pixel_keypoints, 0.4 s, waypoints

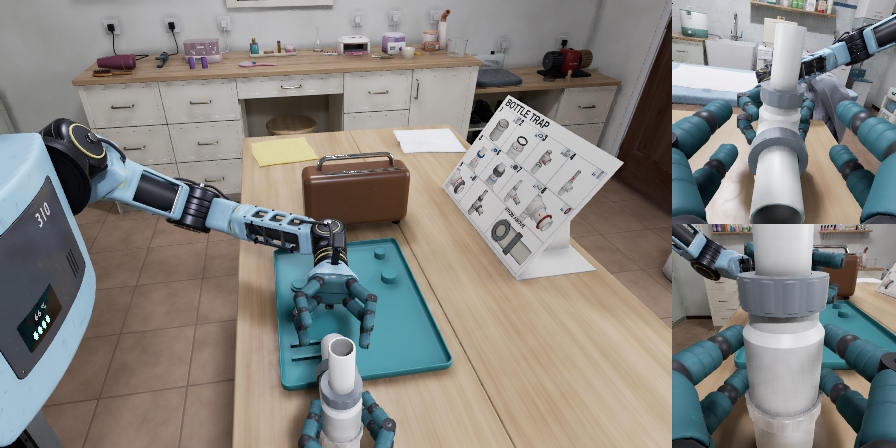R 8 250 562, -17 -54 82, 99 -10 14, 48, tips 19 -32 131, 19 32 131, -19 32 131, -19 -32 131. L 0 153 618, 6 55 -83, -99 -7 -11, 71, tips 19 44 131, 19 -44 131, -19 -44 131, -19 44 131. Base. Camera 608, -1 -83 -55

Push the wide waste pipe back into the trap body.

R525892485484778490524768486t500524493i500465487m500463486r500535487 L493576500465656498531658502t500500500i500500500m500500500r500500500 B500500500
